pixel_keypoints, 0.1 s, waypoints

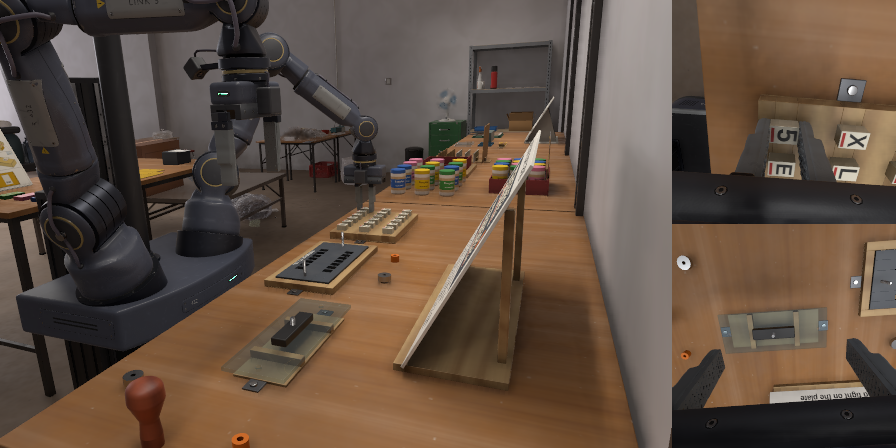R -119 -78 713, 4 96 26, 37 -26 89, 110. L 85 -47 1416, 4 96 26, 92 7 -38, 24. Base. Camera 361, -4 -96 -26

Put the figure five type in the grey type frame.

R410289499391430499438409499 L528408499534471500523470497 B500500500
